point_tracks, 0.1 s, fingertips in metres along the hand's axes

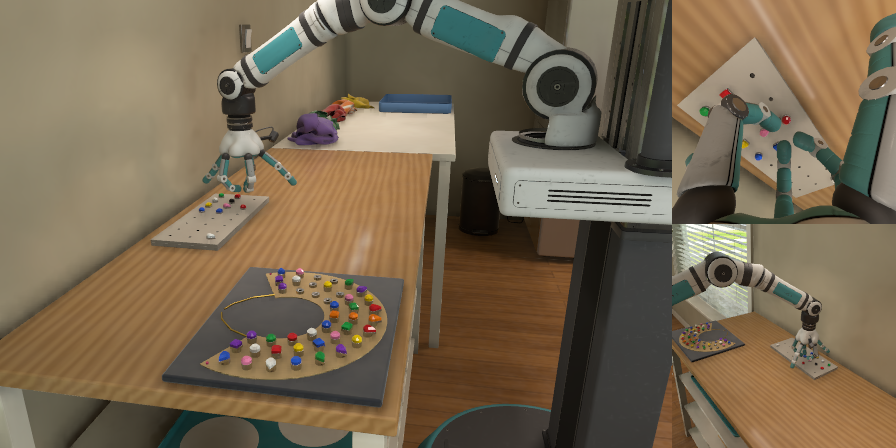R -222 -83 1357, 2 94 33, -17 33 -93, 22, tips 0 -19 133, 112 -36 129, 11 16 133, -11 15 132, -112 -36 130. Base. Camera 444, -1 -94 -34
0: (240.1, 140.1, 1.317)
1: (246.4, 186.7, 1.377)
2: (240.9, 191.4, 1.337)
3 thumb: (0.000, -0.019, 0.133)
4 index: (0.112, -0.036, 0.129)
5 middle: (0.011, 0.016, 0.133)
6 ring: (-0.011, 0.015, 0.132)
7 little: (-0.112, -0.036, 0.130)
base: (0.000, 0.000, 0.000)

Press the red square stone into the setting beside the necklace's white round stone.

0: (236.0, 138.8, 1.360)
1: (241.9, 184.0, 1.420)
2: (236.2, 188.6, 1.381)
4 index: (0.113, -0.036, 0.129)
5 middle: (0.011, 0.015, 0.133)
6 ring: (-0.011, 0.015, 0.133)
7 little: (-0.114, -0.037, 0.128)
